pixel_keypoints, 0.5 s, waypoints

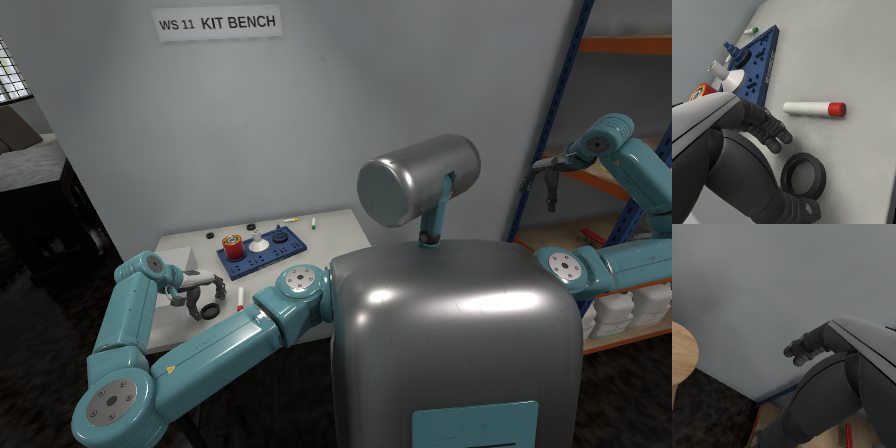R 543 -72 808, 4 84 53, -6 -53 85, 96, tips 15 -12 123, 21 106 124, 4 106 125. L -334 214 789, 4 85 53, -41 50 -77, 63, tips 15 -8 124, 24 -85 126, 7 -85 125. Base. Camera 616, -4 -84 -53

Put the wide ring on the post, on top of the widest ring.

R714395500 L361572510363639513383609505t500500500i500500500m500500500 B500500500
